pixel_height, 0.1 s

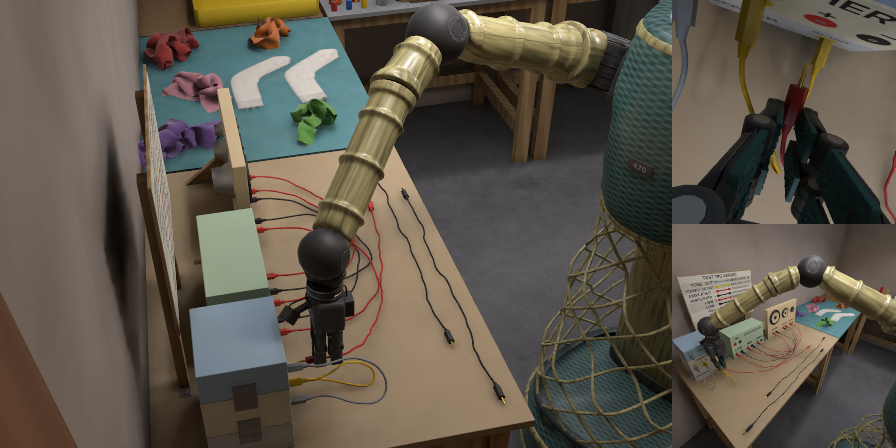R -51 1084 1080, -1 100 0, -21 0 98, 13. Base. Camera 1193, -2 59 81, 100 3 0

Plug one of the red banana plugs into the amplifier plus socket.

R323353108500500501487 B500500500
